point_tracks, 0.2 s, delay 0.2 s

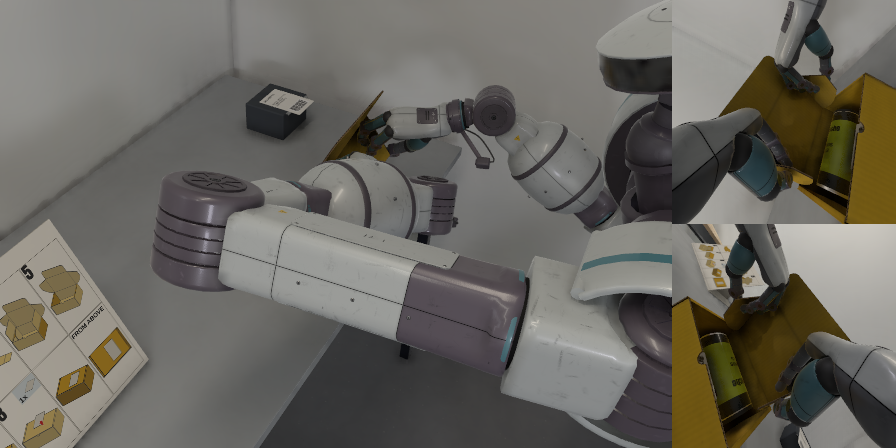R 80 -154 1473, -57 32 76, -82 -23 -52, 16, tips 20 34 153, 29 64 154, 6 76 155. L -7 -41 1332, -65 41 64, 21 91 -37, 5, tips 20 -41 151, 29 -60 151, 7 -75 154. Base. Camera 1810, 4 -76 -65
0: (412.7, 123.1, 1.382)
1: (381.2, 150.5, 1.482)
2: (367.3, 145.4, 1.464)
3: (0.020, 0.034, 0.153)
4: (0.029, 0.064, 0.154)
5: (0.006, 0.076, 0.155)
10: (375.8, 171.1, 1.256)
11: (332.5, 206.8, 1.328)
12: (329.6, 194.5, 1.337)
13: (0.020, -0.041, 0.151)
14: (0.029, -0.060, 0.151)
15: (0.007, -0.075, 0.154)
base: (0.000, 0.000, 0.000)

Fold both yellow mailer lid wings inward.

0: (418.4, 131.9, 1.388)
1: (382.8, 155.0, 1.486)
2: (371.1, 150.0, 1.468)
3: (0.021, 0.036, 0.153)
5: (0.006, 0.073, 0.154)
10: (382.0, 181.5, 1.263)
11: (334.4, 211.0, 1.333)
12: (332.6, 201.0, 1.340)
13: (0.023, -0.046, 0.150)
14: (0.029, -0.058, 0.151)
15: (0.007, -0.072, 0.153)
